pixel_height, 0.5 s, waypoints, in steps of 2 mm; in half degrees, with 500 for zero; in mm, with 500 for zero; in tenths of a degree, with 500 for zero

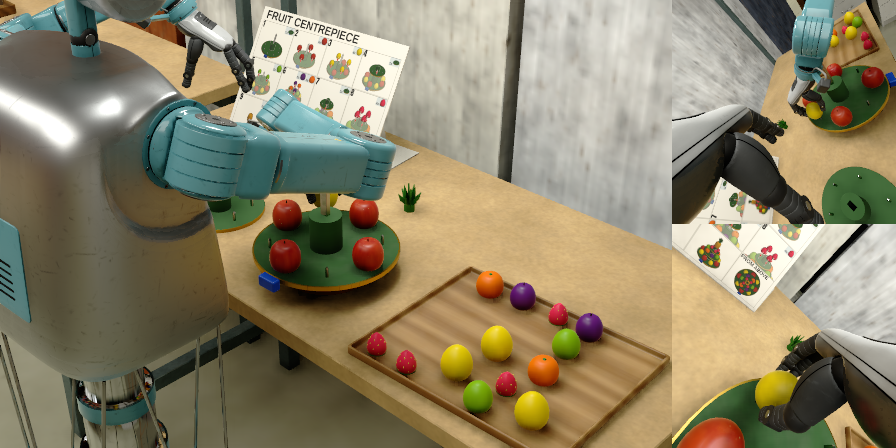R -38 931 1704, 0 100 0, 75 0 67, 42, tips 15 17 124, 22 73 125, 4 74 125. L -239 755 1813, 0 100 0, -98 0 19, 96, tips 15 12 123, 21 -106 124, 4 -106 125. Base. Camera 1897, -1 51 86, 100 2 0

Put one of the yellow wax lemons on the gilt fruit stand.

R324194480500500500485t502527494i499484496m501490497 L216083571 B500500500
